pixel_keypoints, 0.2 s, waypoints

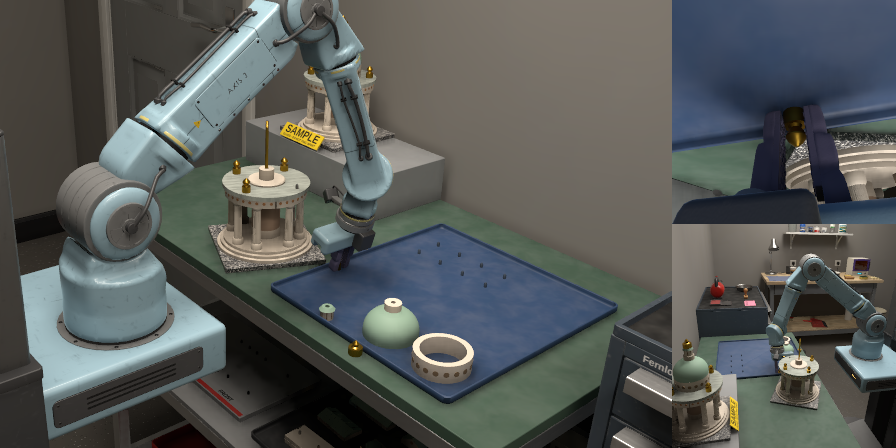R 12 68 1557, -23 78 58, -75 24 -61, 14. Camera 729, 5 -91 -42

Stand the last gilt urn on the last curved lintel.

R522459495510535492501539498
